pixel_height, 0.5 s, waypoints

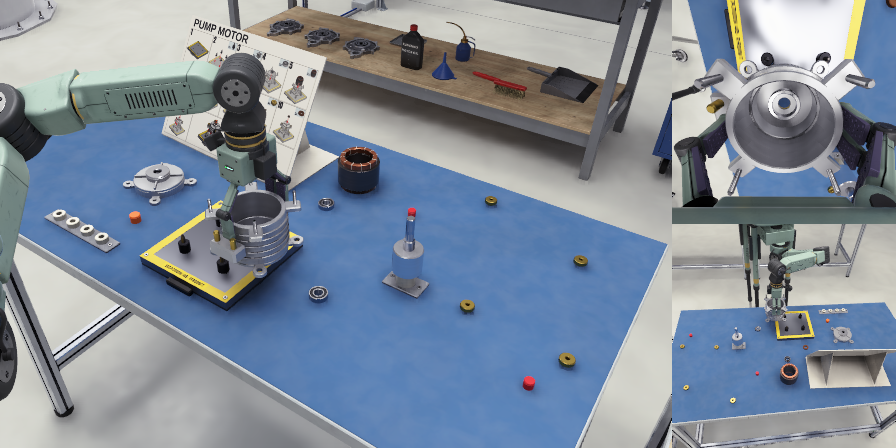R -141 644 860, 0 100 0, 59 0 81, 109. Base. Camera 796, 0 61 79, 100 0 0

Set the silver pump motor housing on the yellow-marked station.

R218192155500499500487 B500500500
